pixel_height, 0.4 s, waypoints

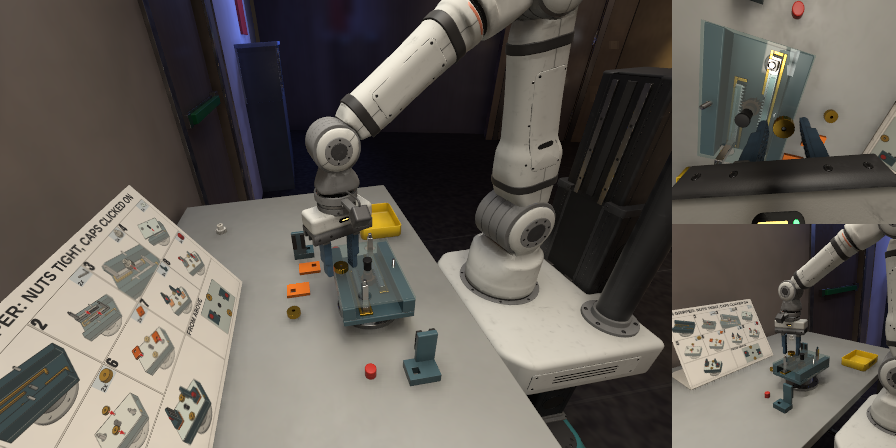R -14 360 462, 0 100 0, -88 0 -48, 39. Base. Camera 474, -3 51 86, 100 6 0

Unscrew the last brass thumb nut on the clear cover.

R340263114500573500461 B500500500
